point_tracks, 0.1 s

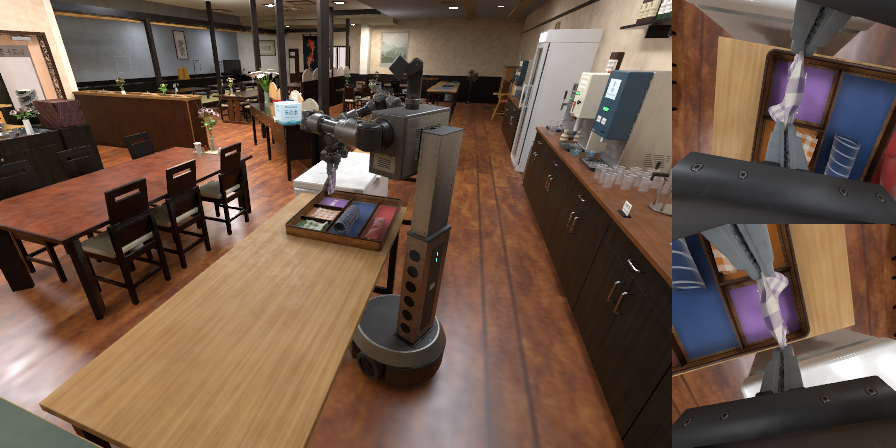R -2 -349 2066, -18 90 39, -92 -30 26, 3. L -40 -306 1976, -10 80 59, 92 30 -26, 3. Base. Camera 841, 0 -89 -45
0: (338.2, 147.2, 2.019)
1: (336.3, 166.9, 2.063)
2: (332.9, 166.0, 2.069)
10: (330.0, 152.3, 1.905)
11: (330.0, 171.6, 1.973)
12: (326.5, 170.6, 1.979)
base: (0.000, 0.000, 0.000)

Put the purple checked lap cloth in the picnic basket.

0: (337.5, 149.3, 2.024)
1: (335.2, 168.8, 2.068)
2: (332.2, 168.0, 2.073)
10: (329.2, 154.5, 1.909)
11: (329.3, 173.7, 1.978)
12: (325.3, 172.5, 1.984)
